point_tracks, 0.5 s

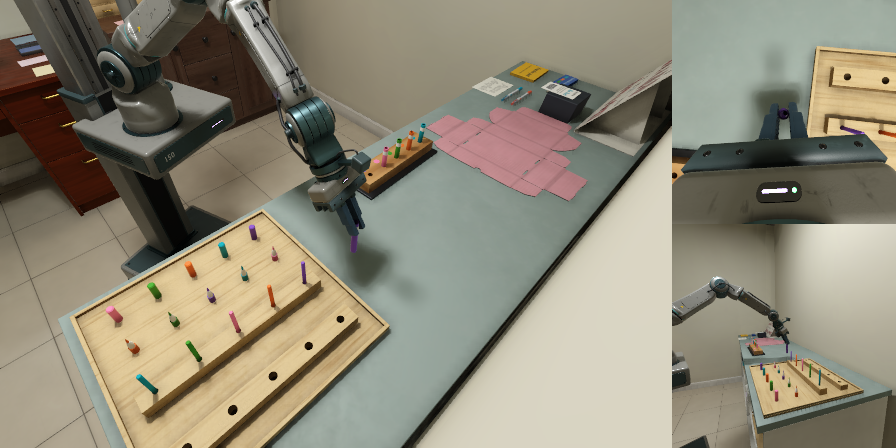R 40 5 704, 38 81 45, -60 58 -55, 13. Camera 657, 2 -68 -73
0: (332.0, 173.6, 0.650)
1: (359.1, 220.8, 0.713)
2: (350.0, 230.3, 0.695)

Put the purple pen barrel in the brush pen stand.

0: (341.1, 136.7, 0.726)
1: (364.9, 180.2, 0.794)
2: (361.8, 185.5, 0.782)
